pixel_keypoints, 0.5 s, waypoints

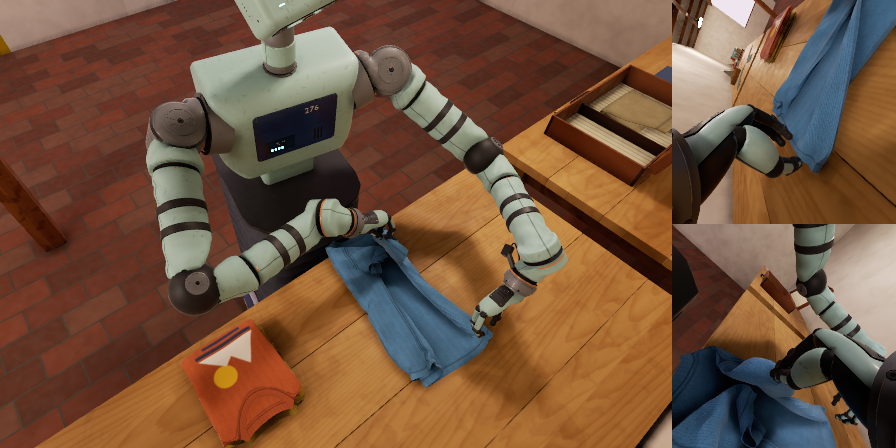R 109 25 1043, 29 51 81, 89 -44 -4, 0, tips 10 36 104, 17 34 102, 2 44 106. L 325 220 947, 6 76 64, 87 -36 34, 25, tips 11 -20 104, 18 -58 106, 3 -58 105. Base. Camera 1713, 0 -62 -78

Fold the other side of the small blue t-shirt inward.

Rt507529483i497485491m502487493 L668597530657647527644655526t501499501i499500500m500500500 B500500500
